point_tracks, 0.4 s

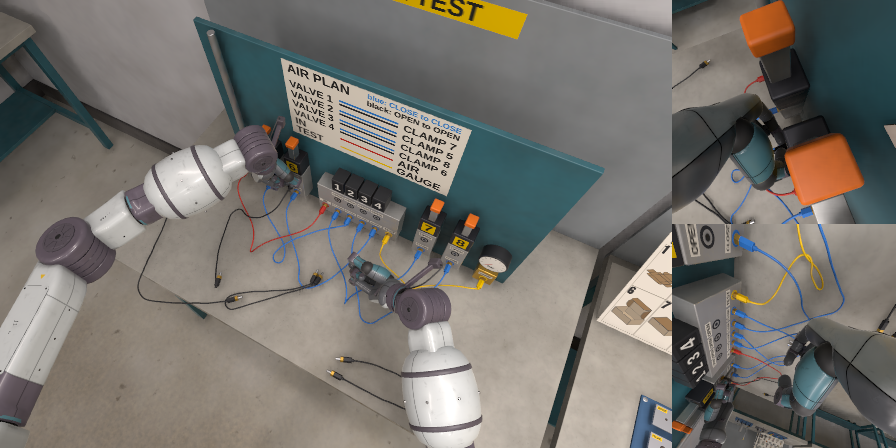R 30 92 1054, -76 -55 35, 5 49 87, 8, tips 24 38 133, 26 79 136, 9 54 93. L -124 -109 1215, 62 40 67, 72 4 -69, 0, tips 22 -44 133, 27 -71 137, 9 -56 79. Base. Camera 1949, -3 -47 -88
0: (386.2, 289.4, 1.012)
1: (347.0, 257.9, 1.041)
2: (347.3, 262.6, 1.066)
3: (0.024, 0.038, 0.133)
4: (0.026, 0.079, 0.136)
5: (0.009, 0.054, 0.093)
10: (260.1, 164.2, 1.134)
11: (293.6, 184.8, 1.208)
12: (289.1, 185.0, 1.222)
13: (0.022, -0.044, 0.133)
14: (0.027, -0.071, 0.137)
15: (0.009, -0.056, 0.079)
base: (0.000, 0.000, 0.000)

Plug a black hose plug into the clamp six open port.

0: (386.2, 289.5, 1.012)
1: (347.0, 257.9, 1.041)
2: (347.3, 262.7, 1.066)
3: (0.023, 0.037, 0.133)
4: (0.027, 0.079, 0.136)
5: (0.009, 0.054, 0.092)
10: (260.2, 164.5, 1.134)
11: (295.0, 185.0, 1.204)
12: (287.9, 185.2, 1.225)
13: (0.024, -0.036, 0.133)
14: (0.026, -0.081, 0.135)
15: (0.009, -0.056, 0.086)
